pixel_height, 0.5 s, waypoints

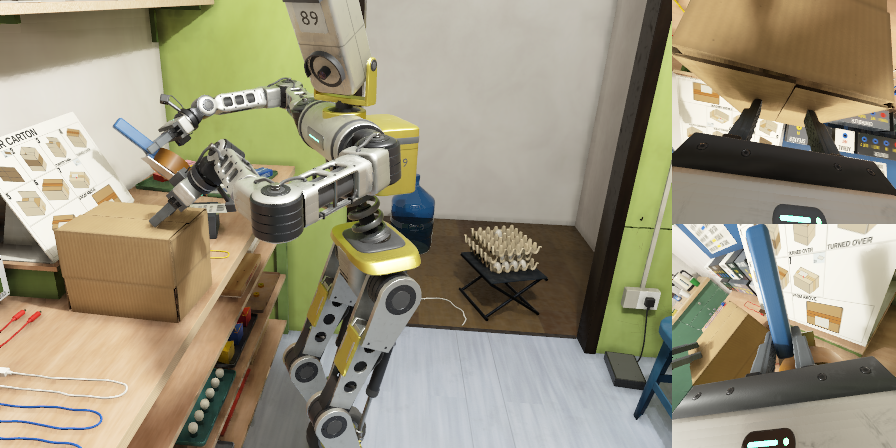R -506 404 1499, -60 44 -67, -61 30 74, 22. L -375 456 1146, -73 67 13, -17 0 -99, 60. Base. Camera 675, 1 38 92, 100 -1 0

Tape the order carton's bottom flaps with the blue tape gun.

R134141302485481521478 L162217211499500498500 B500500500
